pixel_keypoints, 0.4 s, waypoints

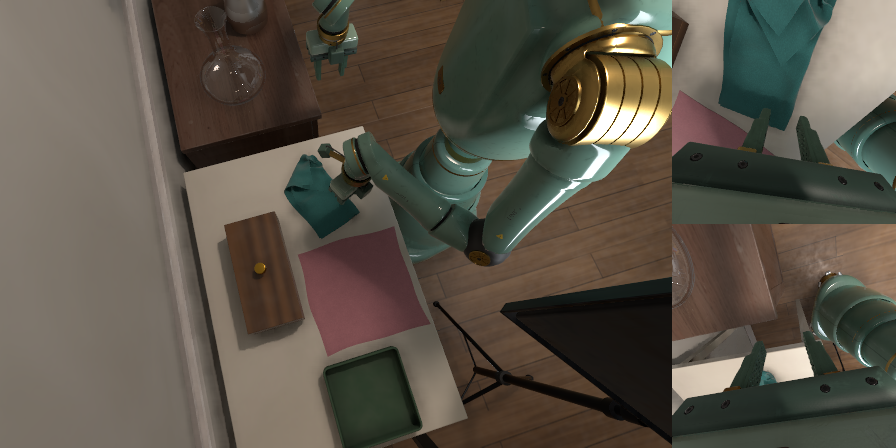R -16 -387 924, -6 30 95, 96 -25 14, 50. L 30 -74 909, -12 29 95, 74 -62 28, 36. Base. Camera 1738, 0 -28 -96

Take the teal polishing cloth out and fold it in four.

R495217500 L521436501524457500506474503 B500500500
